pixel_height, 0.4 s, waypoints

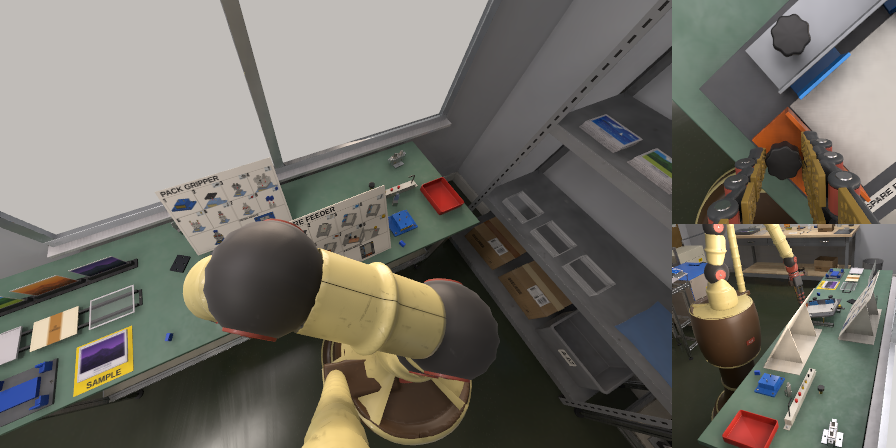R -292 857 151, -8 98 19, 28 -16 95, 30. Base. Camera 948, 0 88 48, 100 0 0

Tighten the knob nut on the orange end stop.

R250301091500500500487 B500500500
